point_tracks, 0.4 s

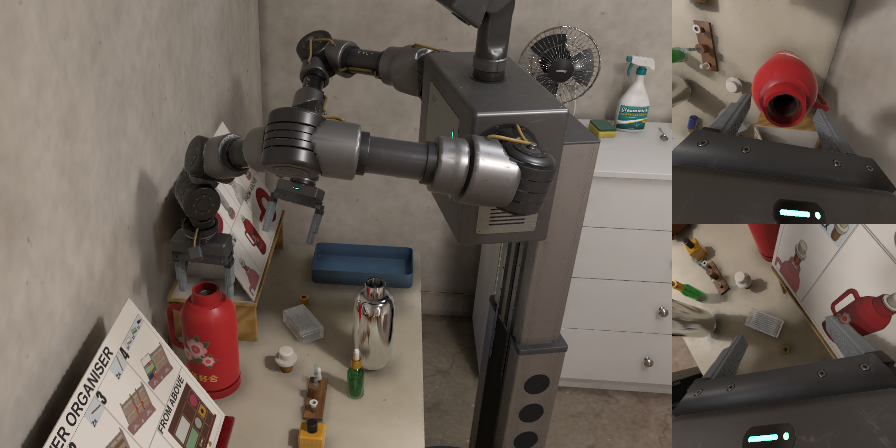R -114 21 1734, -27 96 -3, -89 -24 39, 110. L -263 128 1470, -1 86 50, -98 -10 16, 88. Base. Camera 1955, 1 -87 -50
0: (301.0, 183.7, 1.738)
1: (311.0, 238.6, 1.709)
2: (264.2, 225.3, 1.760)
10: (200.4, 235.6, 1.410)
11: (180.2, 283.1, 1.479)
12: (230.9, 289.3, 1.462)
base: (0.000, 0.000, 0.000)

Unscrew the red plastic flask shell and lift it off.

0: (301.0, 183.5, 1.738)
1: (311.0, 238.4, 1.709)
2: (264.2, 225.1, 1.760)
10: (200.3, 235.1, 1.410)
11: (188.8, 275.5, 1.502)
12: (222.5, 296.5, 1.439)
